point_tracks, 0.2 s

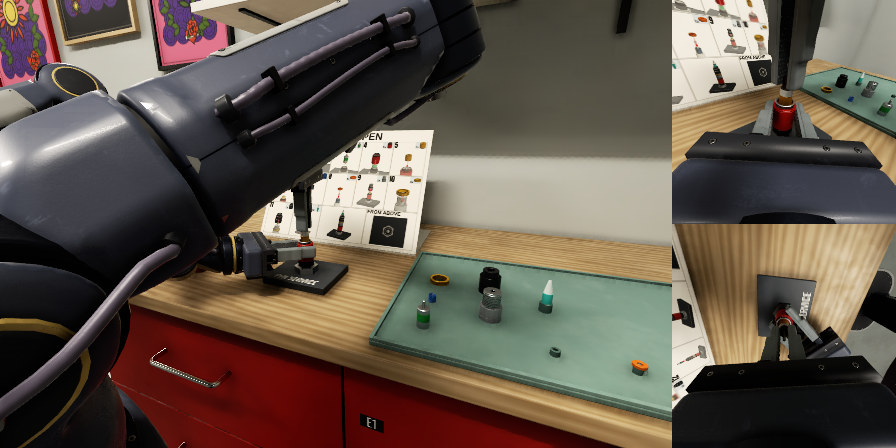R -59 -2 631, 2 96 28, -24 28 -93, 11. L -57 47 645, 92 -5 39, 39 25 -89, 29. Base. Camera 288, -3 -96 -29
0: (299.7, 156.4, 0.597)
1: (305.6, 219.8, 0.645)
2: (300.1, 224.5, 0.616)
10: (240.0, 252.8, 0.599)
11: (309.2, 251.9, 0.624)
12: (301.2, 243.8, 0.667)
base: (0.000, 0.000, 0.000)

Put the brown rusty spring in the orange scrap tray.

0: (299.8, 153.6, 0.595)
1: (305.6, 217.5, 0.643)
2: (300.4, 221.8, 0.616)
10: (240.0, 252.8, 0.599)
11: (306.8, 249.5, 0.637)
12: (303.5, 246.1, 0.654)
